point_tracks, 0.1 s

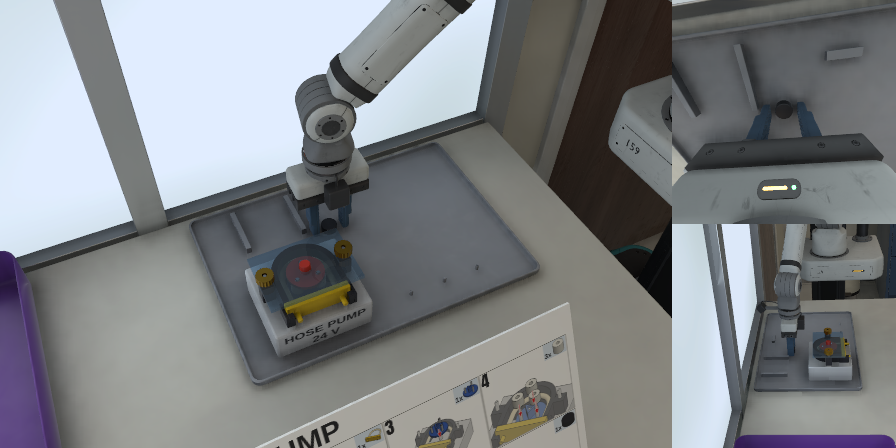R -11 -2 1034, 1 66 75, 92 -30 24, 37. Camera 794, -1 -66 -75
0: (326.3, 165.6, 0.943)
1: (310.9, 227.1, 1.027)
2: (345.2, 216.0, 1.041)

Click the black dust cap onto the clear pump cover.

0: (326.2, 165.8, 0.943)
1: (317.8, 225.0, 1.030)
2: (338.3, 218.4, 1.038)
